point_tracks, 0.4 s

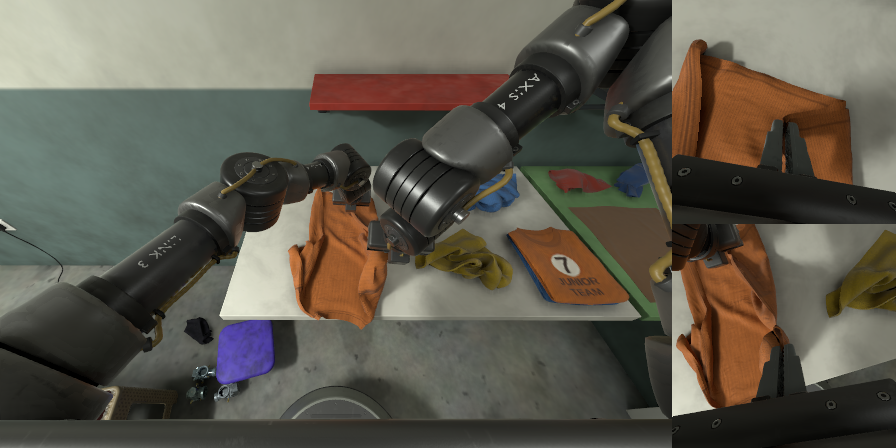R 119 52 524, 5 27 96, 99 8 -8, 3. L 50 -68 817, 4 15 99, 100 6 -5, 6. Base. Head 0 49. Camera 1392, 0 -66 -75
0: (401.0, 234.3, 0.408)
1: (383.9, 246.3, 0.525)
2: (394.7, 247.3, 0.523)
10: (350.7, 193.5, 0.699)
11: (353.5, 203.4, 0.816)
12: (346.0, 203.0, 0.818)
base: (0.000, 0.000, 0.000)
head: (-0.002, 0.850)

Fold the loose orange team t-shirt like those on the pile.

0: (401.0, 234.3, 0.408)
1: (384.6, 246.3, 0.524)
2: (394.0, 247.2, 0.523)
10: (351.6, 193.6, 0.699)
11: (353.6, 203.4, 0.817)
12: (347.5, 203.1, 0.818)
